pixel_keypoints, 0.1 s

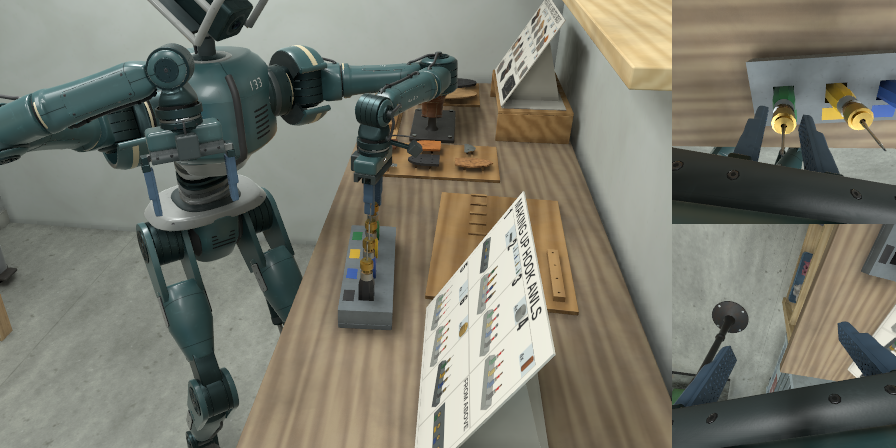R -221 -38 1009, 10 92 38, 94 -21 27, 110. L 79 -42 1359, 2 87 49, -38 46 -80, 34. Base. Camera 1565, -2 -87 -48

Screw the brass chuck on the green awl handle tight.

R346351500 L536392500537477498534460501 B500500500
